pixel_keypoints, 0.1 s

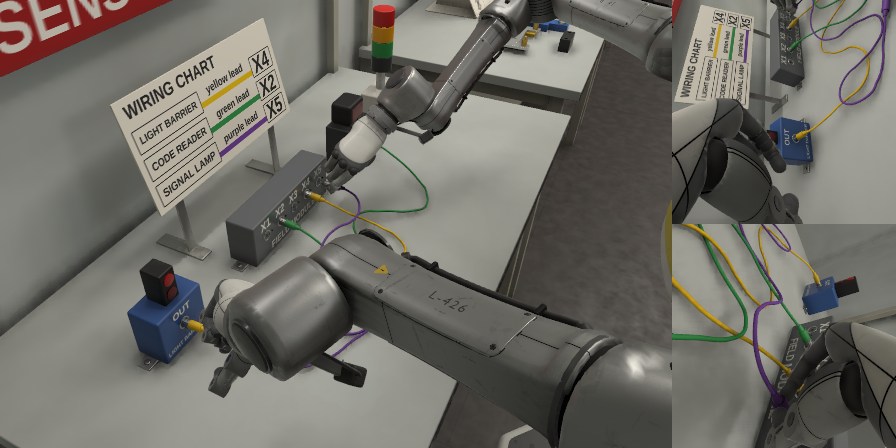R -1 -77 1186, -48 55 69, -48 49 -73, 1, tips 18 40 122, 19 65 123, 7 49 68, -11 47 60. L -130 157 669, -49 70 52, 5 62 -78, 12, tips 16 -31 122, 18 -71 124, 7 -47 80, -11 -44 71. Camera 731, 0 -78 -62

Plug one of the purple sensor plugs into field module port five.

R530388502499439500495444503t502508497i501492497m500500500r500500500 L430605500383720503386690497t500500500i500500500m500501500r500500500
